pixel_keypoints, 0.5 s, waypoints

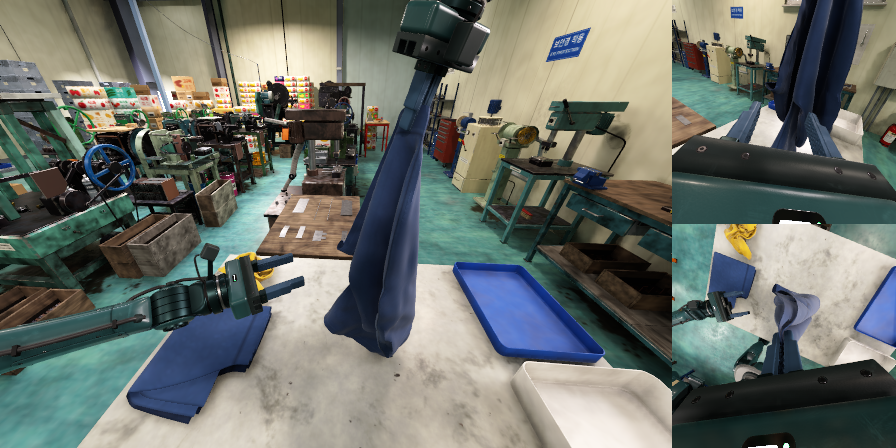R 113 -156 339, -21 77 61, 85 -16 50, 3. L -90 94 462, 89 -22 39, 44 52 -73, 62. Base. Head 5 30. Camera 657, 0 -87 -50

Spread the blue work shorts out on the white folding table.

R614186497569344501577345494 L412556636469568582466526557 E500499
